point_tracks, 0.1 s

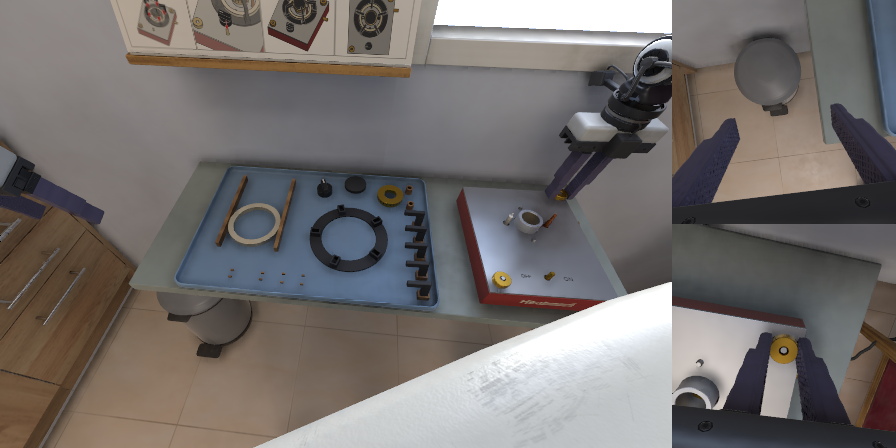R 466 -67 614, 0 62 79, 100 4 -3, 26. L -447 -19 488, 3 35 94, 99 8 -6, 93. Base. Head -20 52. Camera 516, 0 -62 -79
0: (601.2, 142.3, 0.519)
1: (549.0, 190.0, 0.615)
2: (571.6, 190.8, 0.613)
10: (-21.8, 175.4, 0.375)
11: (95.5, 214.3, 0.484)
12: (30.7, 209.0, 0.491)
base: (0.000, 0.000, 0.000)
head: (-0.350, 0.906)

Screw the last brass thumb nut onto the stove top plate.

0: (600.4, 143.3, 0.521)
1: (549.7, 190.8, 0.616)
2: (569.7, 191.5, 0.615)
10: (-21.9, 175.4, 0.375)
11: (95.4, 214.3, 0.484)
12: (30.6, 209.0, 0.491)
head: (-0.349, 0.904)
